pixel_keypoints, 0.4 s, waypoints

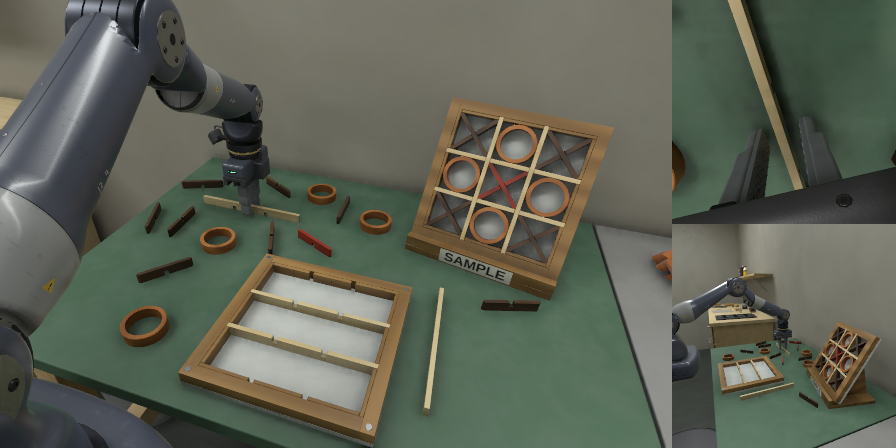R -185 -41 913, -3 83 56, 31 -53 79, 28. Base. Camera 506, 2 -82 -57

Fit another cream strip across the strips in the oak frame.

R409394500412474512416467488 B500500500
